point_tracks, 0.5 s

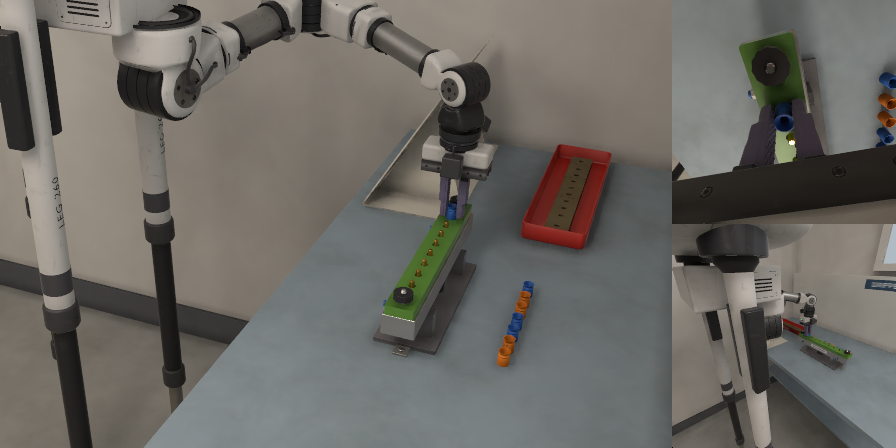R 201 -26 1492, -2 88 48, 93 19 -31, 17. Base. Camera 797, 3 -88 -47
0: (457.6, 143.8, 1.434)
1: (440.9, 206.0, 1.498)
2: (462.0, 210.0, 1.486)
base: (0.000, 0.000, 0.000)

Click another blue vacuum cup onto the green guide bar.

0: (459.5, 135.8, 1.427)
1: (438.1, 197.9, 1.492)
2: (468.7, 203.5, 1.476)
